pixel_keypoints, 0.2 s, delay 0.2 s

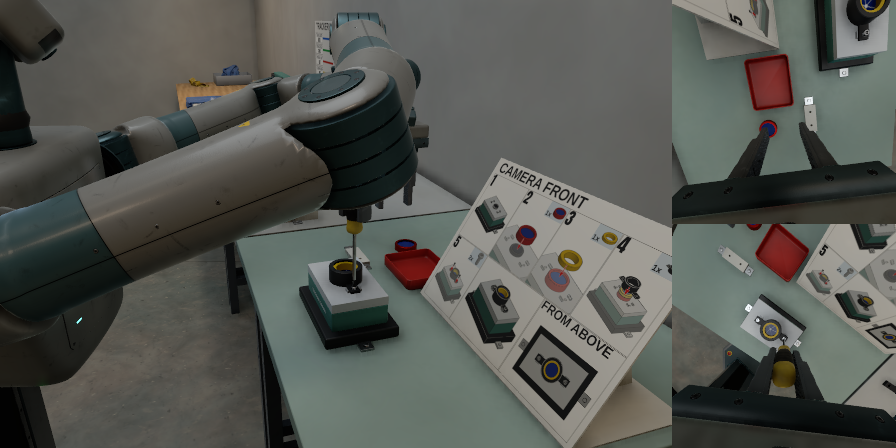R 30 -22 825, 0 93 38, 71 27 -65, 29. L 126 -51 1123, 0 93 37, -95 12 -28, 56. Base. Camera 511, -1 -93 -37

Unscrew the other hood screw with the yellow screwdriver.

R518362498517467500519479495 L558383500 B500500500
